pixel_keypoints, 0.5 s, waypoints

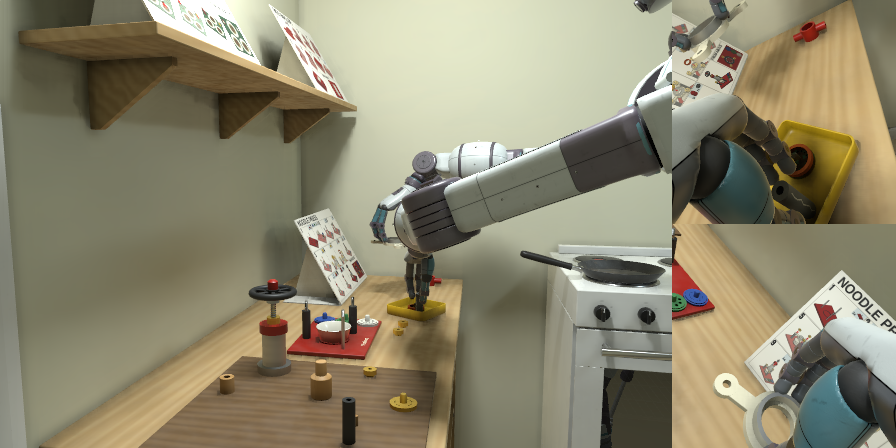R 187 40 1783, 0 99 12, -98 3 -19, 54, tips 22 19 153, 33 91 154, 9 95 154. L 236 199 1569, 1 99 12, 19 12 -97, 38, tips 21 -29 153, 34 -87 155, 9 -87 155. Base. Camera 457, -1 -99 -12

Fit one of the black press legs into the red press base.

R557462500566516499548517501t501518498i499492499m500490497 L580512476584579473575573479t500501500i499500500m500499500 B500500500
